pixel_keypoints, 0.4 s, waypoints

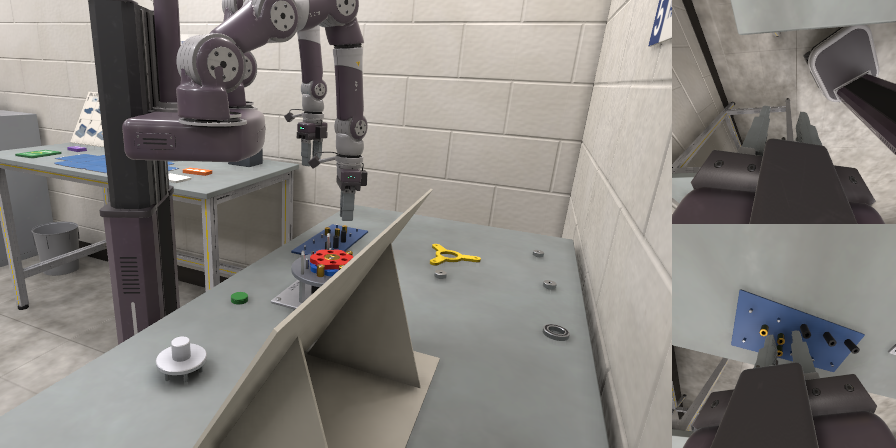R 27 -25 1180, -4 95 30, 12 30 -95, 24. L -79 -201 1464, -5 95 31, -62 21 -76, 40. Base. Camera 409, 4 -95 -31

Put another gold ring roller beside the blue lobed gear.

R513419531509480531512487532 L476349500 B500500500
